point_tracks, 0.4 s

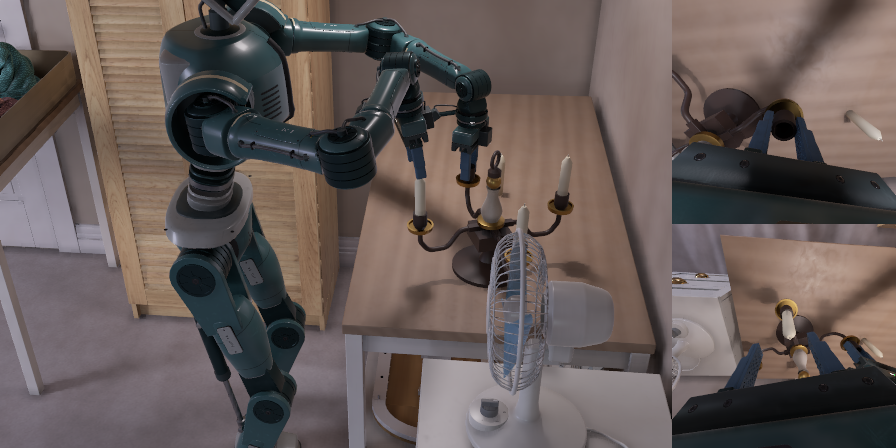R 161 -121 1705, 20 81 55, -14 -53 83, 64. L 301 -120 1937, 3 84 54, 47 -49 73, 29. Base. Camera 1940, -3 -84 -54
0: (406.3, 109.7, 1.639)
1: (420.2, 172.8, 1.670)
2: (411.2, 153.0, 1.740)
10: (470.2, 122.2, 1.873)
11: (471.3, 165.3, 1.955)
12: (463.6, 175.0, 1.919)
base: (0.000, 0.000, 0.000)

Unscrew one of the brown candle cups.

0: (406.2, 109.5, 1.639)
1: (420.1, 172.6, 1.670)
2: (411.0, 152.8, 1.740)
10: (470.2, 122.1, 1.873)
11: (462.7, 165.4, 1.956)
12: (472.0, 174.4, 1.920)
